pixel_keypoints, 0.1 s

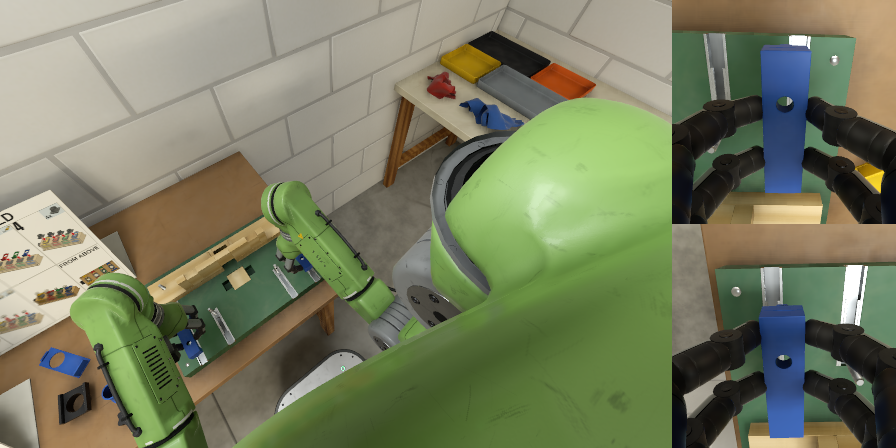R -88 88 762, 1 50 87, -79 54 -30, 20, tips 19 -18 146, 18 18 146, -18 18 146, -18 -18 146. L -343 250 665, 0 51 86, -79 53 -31, 20, tips 18 18 146, 18 -18 146, -18 -18 146, -18 18 146. Base. Camera 818, 0 -50 -86

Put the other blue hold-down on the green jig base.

R440519499451547496444555503t500516493i500477490m500477490r500523490 L334606552353633548363623540t500485494i500521491m500522491r500478491 B500500500
